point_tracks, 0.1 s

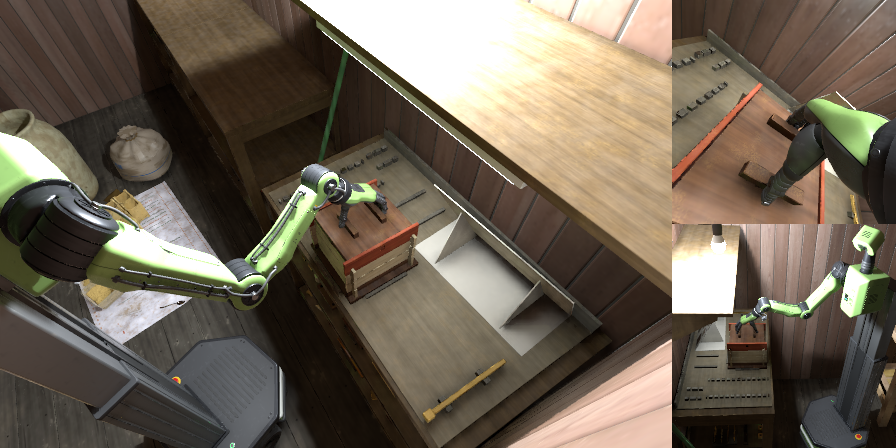R 67 -26 1064, 11 64 76, 86 -44 25, 96, tips 14 -13 123, 21 106 124, 4 105 126, -13 105 122. Base. Camera 1054, -8 -60 -80
0: (356.6, 181.6, 0.973)
1: (341.4, 222.7, 1.049)
2: (377.3, 204.3, 1.079)
3: (0.014, -0.013, 0.123)
4: (0.021, 0.106, 0.124)
5: (0.004, 0.105, 0.126)
6: (-0.013, 0.105, 0.122)
base: (0.000, 0.000, 0.000)

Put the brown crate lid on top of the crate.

0: (356.5, 183.1, 0.978)
1: (342.5, 223.4, 1.056)
2: (375.9, 206.2, 1.083)
3: (0.013, 0.020, 0.128)
4: (0.021, 0.089, 0.128)
5: (0.004, 0.096, 0.127)
6: (-0.013, 0.098, 0.123)
